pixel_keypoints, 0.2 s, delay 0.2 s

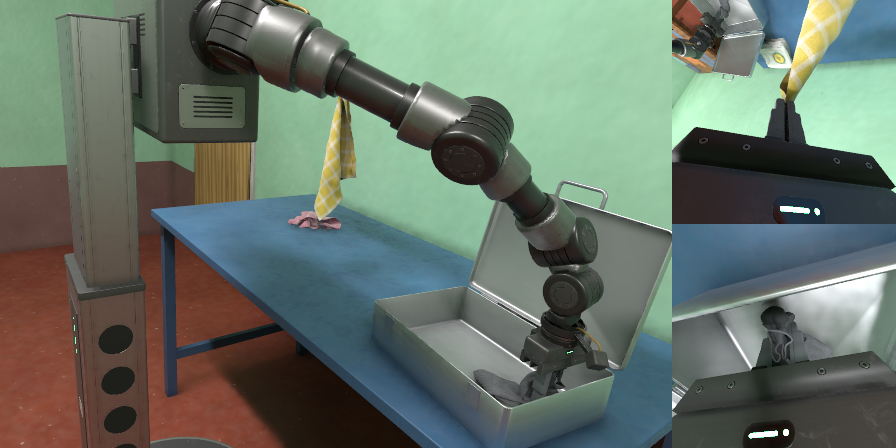R 360 301 885, -10 94 33, -89 7 -46, 13. L 2 -361 1310, 66 75 -5, 12 -4 99, 2. Base. Camera 541, 8 -95 -29

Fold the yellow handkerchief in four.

R722668500718750510689764490 L469239500500291503499287497 B500500500
